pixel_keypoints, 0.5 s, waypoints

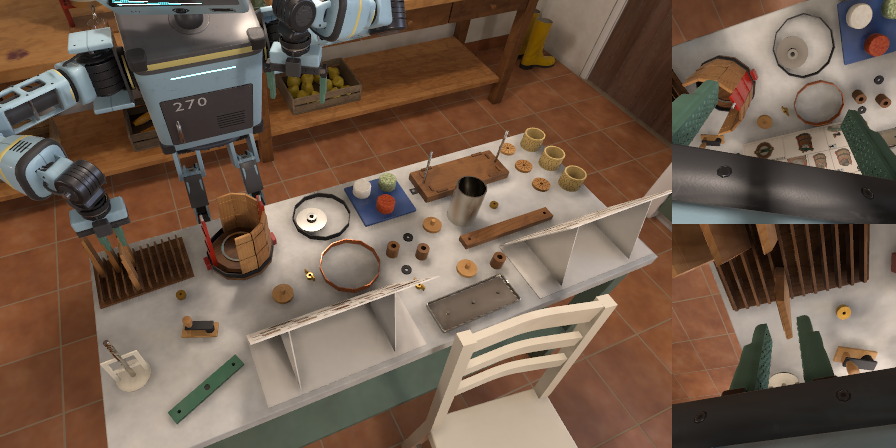R -533 45 1101, -3 63 78, 90 -31 29, 24. L -93 -314 1108, -3 63 77, 99 11 -5, 110. Base. Camera 1094, 3 -63 -78

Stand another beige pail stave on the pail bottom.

R266492524281540525288536519 L459238500
